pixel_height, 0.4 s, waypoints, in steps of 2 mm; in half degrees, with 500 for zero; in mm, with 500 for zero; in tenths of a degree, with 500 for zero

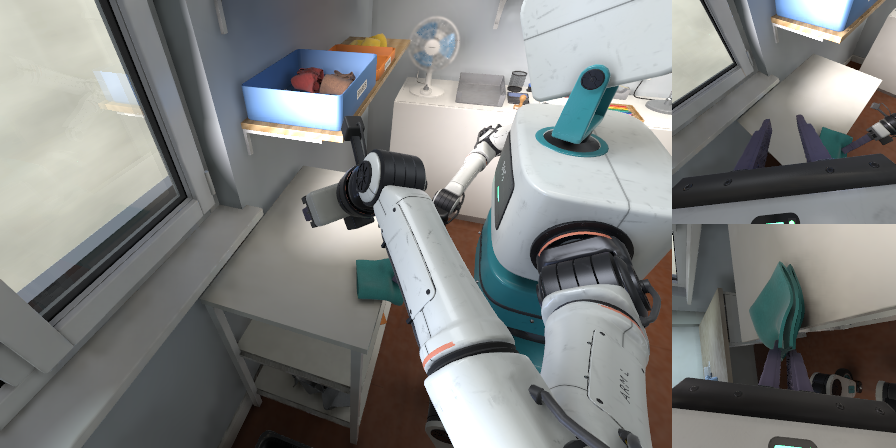R 160 748 604, -53 64 -55, 45 77 46, 10. L -35 383 475, -35 67 65, 88 0 48, 44. Base. Camera 1545, -2 66 75, 100 2 0

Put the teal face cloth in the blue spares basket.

R376239468495503506496 B500500500
